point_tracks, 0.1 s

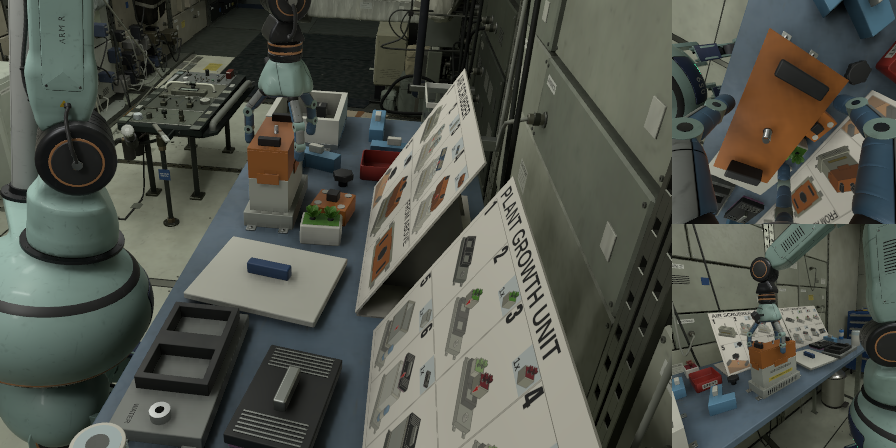R -91 -157 1105, -3 86 51, 99 9 -10, 120, tips 0 -68 147, 59 34 147, -59 34 147. Base. Camera 573, 3 -86 -51
0: (284.6, 73.8, 1.043)
1: (248.5, 135.0, 1.111)
2: (323.2, 140.8, 1.098)
3: (0.000, -0.068, 0.147)
4: (0.059, 0.034, 0.147)
5: (-0.059, 0.034, 0.147)
base: (0.000, 0.000, 0.000)

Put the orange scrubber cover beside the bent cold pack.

0: (284.6, 75.1, 1.044)
1: (248.5, 136.1, 1.113)
2: (323.2, 142.0, 1.099)
